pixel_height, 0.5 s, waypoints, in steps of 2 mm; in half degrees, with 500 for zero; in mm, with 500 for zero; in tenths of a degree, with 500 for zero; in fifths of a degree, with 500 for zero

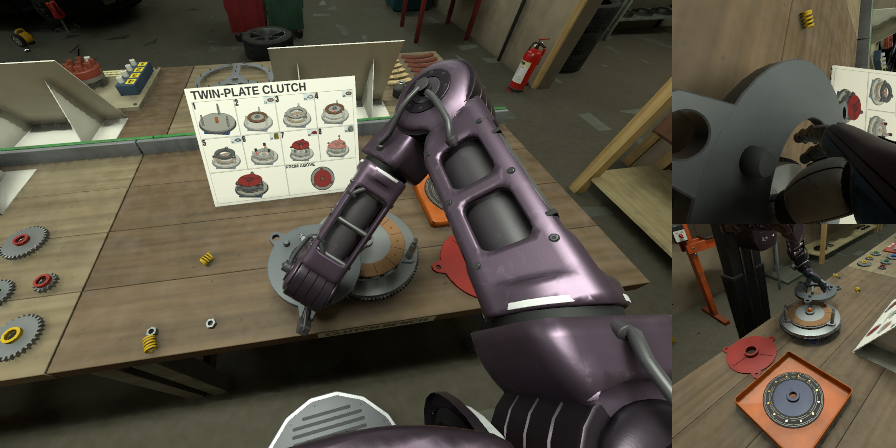R -29 510 277, 48 80 35, -77 20 61, 81, tips 41 11 104, 20 108 94, -2 101 105, -12 93 102, -33 104 71. Base. Head -13 52. Camera 1433, 0 79 61, 100 0 0

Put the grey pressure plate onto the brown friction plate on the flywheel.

R322264469499509502500t508465485i500499500m491515489r490517490l500500501 B500500500
